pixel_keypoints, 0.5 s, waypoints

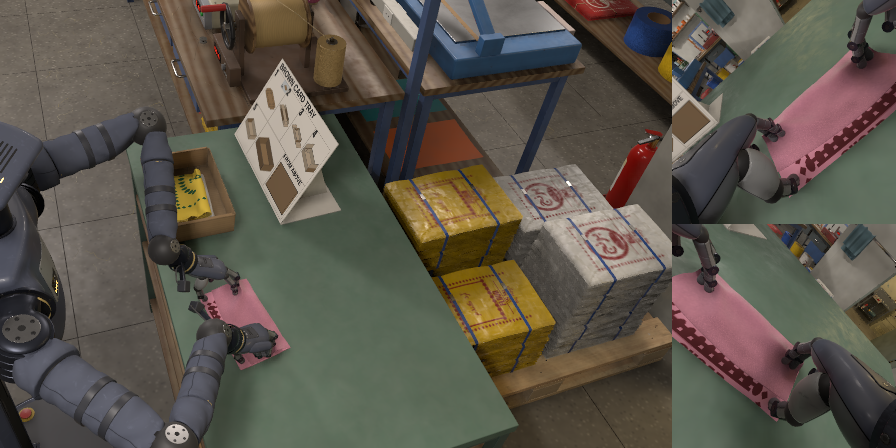R -204 310 1646, -9 67 74, 76 -44 48, 54, tips 15 22 124, 21 91 125, 4 91 125, -10 40 66, -22 39 59. L -309 181 1755, -7 70 72, -92 23 -31, 62, tips 15 -21 124, 21 -98 125, 4 -98 125, -10 -40 66, -21 -39 60. Base. Camera 2270, 11 -69 -72

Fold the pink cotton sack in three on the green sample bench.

R414652501401706500429679502t501499500i500507500m500508500r500500500l500500500 L376559501362611501396598502t501502500i500501500m500499500r500500500l500500500 B500500500
